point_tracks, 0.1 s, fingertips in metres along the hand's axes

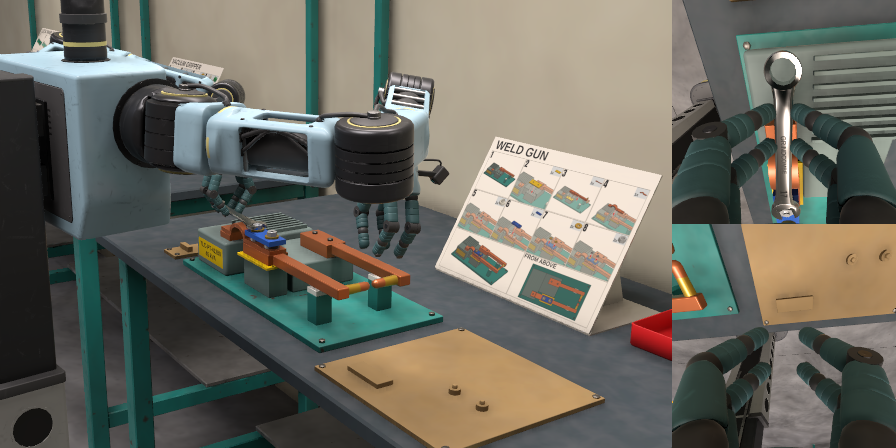R 69 30 1406, -16 97 19, 46 25 -85, 25, tips 19 -21 131, 19 21 132, -19 20 131, -19 -20 131. L -216 -34 1890, -1 97 25, 88 -12 46, 10, tips 19 12 130, 19 -14 131, -19 -14 131, -19 13 130. Base. Camera 611, 1 -96 -27
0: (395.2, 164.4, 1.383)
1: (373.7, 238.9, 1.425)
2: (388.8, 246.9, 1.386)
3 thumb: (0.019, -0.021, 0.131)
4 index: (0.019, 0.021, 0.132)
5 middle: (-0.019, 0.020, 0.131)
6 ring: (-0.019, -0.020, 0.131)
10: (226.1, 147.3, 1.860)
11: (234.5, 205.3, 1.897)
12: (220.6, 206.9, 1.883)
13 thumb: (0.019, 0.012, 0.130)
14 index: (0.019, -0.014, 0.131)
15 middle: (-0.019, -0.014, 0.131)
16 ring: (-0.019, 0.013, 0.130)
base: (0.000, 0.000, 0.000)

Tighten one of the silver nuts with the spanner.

0: (395.4, 164.5, 1.382)
1: (373.8, 239.0, 1.425)
2: (388.9, 247.1, 1.386)
10: (250.0, 145.2, 1.875)
11: (256.0, 203.4, 1.907)
12: (246.1, 203.7, 1.904)
13 thumb: (0.019, -0.005, 0.122)
14 index: (0.019, 0.014, 0.116)
15 middle: (-0.019, 0.013, 0.116)
16 ring: (-0.019, -0.013, 0.115)
